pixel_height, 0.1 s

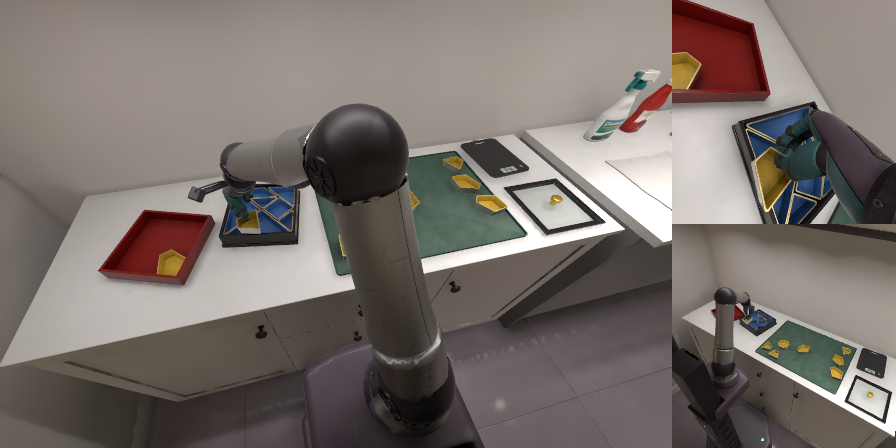R -255 556 483, 11 99 -12, -66 16 74, 0, tips 15 39 124, 24 52 125, 5 52 125, -10 43 56, -22 41 51. Base. Camera 651, 0 77 63, 100 0 0

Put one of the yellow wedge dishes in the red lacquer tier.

R208219098501525500500t503520491i497490496m500491495r500500500l501500501 B500500500
